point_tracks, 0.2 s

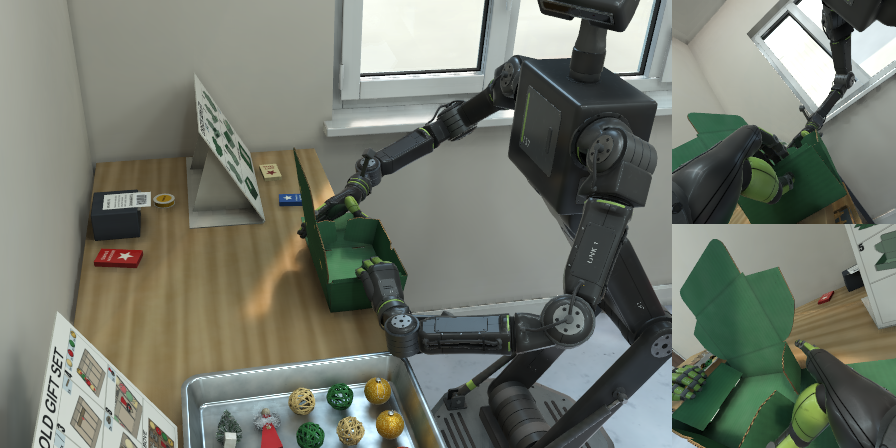R 21 18 1828, 19 79 -58, -98 9 -20, 96, tips 15 -36 106, 27 143 98, 4 152 103, -17 143 99, -38 123 85. L 92 125 1610, -19 12 98, 11 99 -10, 15, tips 15 -38 123, 21 -67 125, 4 -68 125, -13 -69 121, -28 -64 109. Base. Camera 1791, 2 -86 -51
0: (334.3, 192.3, 1.898)
1: (366.8, 228.3, 1.839)
2: (320.0, 232.5, 1.816)
3: (0.015, -0.036, 0.106)
4: (0.027, 0.143, 0.098)
5: (0.004, 0.152, 0.103)
6: (-0.017, 0.143, 0.099)
7: (-0.038, 0.123, 0.085)
10: (392.8, 279.4, 1.493)
11: (379.0, 290.2, 1.608)
12: (377.1, 273.7, 1.611)
13: (0.015, -0.038, 0.123)
14: (0.021, -0.067, 0.125)
15: (0.004, -0.068, 0.125)
16: (-0.013, -0.069, 0.121)
17: (-0.028, -0.064, 0.109)
base: (0.000, 0.000, 0.000)

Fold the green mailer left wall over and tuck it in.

0: (335.8, 193.2, 1.898)
1: (367.9, 229.1, 1.837)
2: (320.9, 233.2, 1.816)
3: (0.014, -0.036, 0.106)
4: (0.026, 0.143, 0.098)
6: (-0.017, 0.143, 0.098)
10: (392.9, 281.8, 1.496)
11: (379.0, 289.2, 1.612)
12: (377.8, 279.6, 1.614)
13: (0.016, -0.040, 0.122)
14: (0.021, -0.058, 0.123)
15: (0.004, -0.063, 0.124)
16: (-0.012, -0.065, 0.120)
